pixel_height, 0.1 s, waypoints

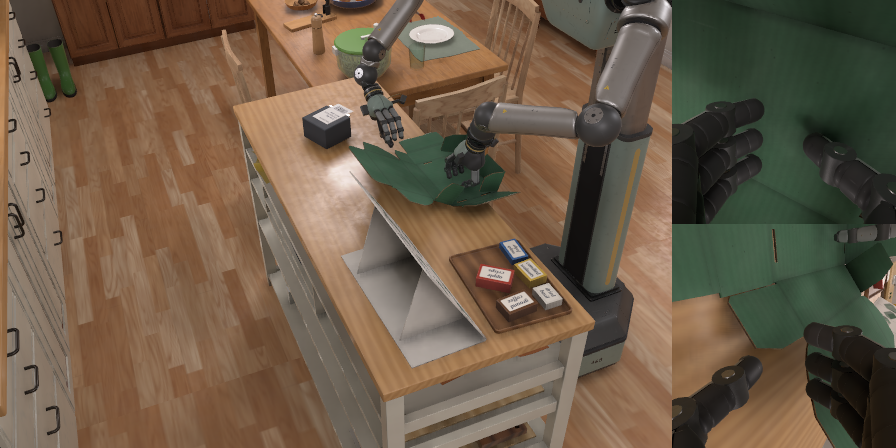R 90 1192 1883, 30 57 -76, 21 -82 -53, 30, tips 0 -25 145, 23 23 147, 0 23 147, -23 23 147. L 282 1231 1711, -19 93 31, 48 37 -80, 28, tips 0 23 144, 23 -23 147, 0 -23 147, -23 -23 147. Base. Camera 1259, -4 63 78, 100 7 0

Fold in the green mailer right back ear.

R391145041502500501499t500501500i500500500m500500500r500500500 L461179018501500500517t500516504i500500500m500500500r500500500 B500500500
